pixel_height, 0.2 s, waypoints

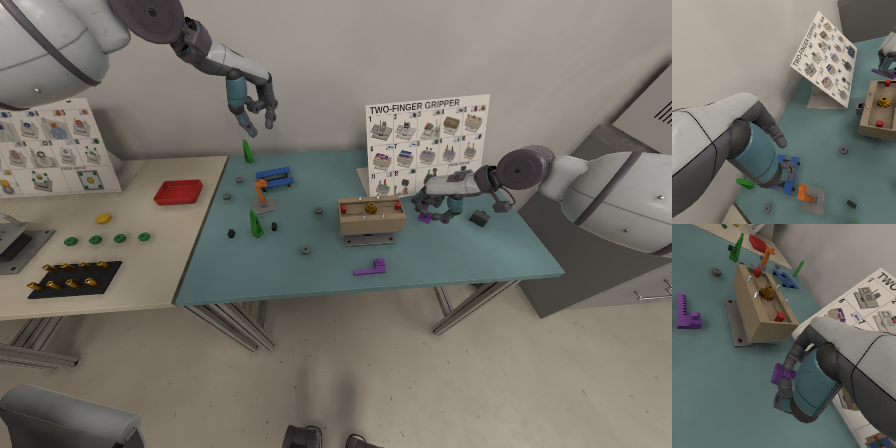R 273 497 438, -4 100 3, -80 -5 60, 3, tips 24 40 134, 27 72 136, 9 55 79. L -180 263 518, 0 100 0, -59 0 -80, 14, tips 21 -34 153, 23 -82 154, 8 -55 93. Base. Head 11 51. Camera 561, 0 77 63, 100 0 0

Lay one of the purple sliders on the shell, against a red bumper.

R426205107500516500497t501512494i502489494m500500500 L259124299500500500499t500500500i500501500m500500500 B500500500
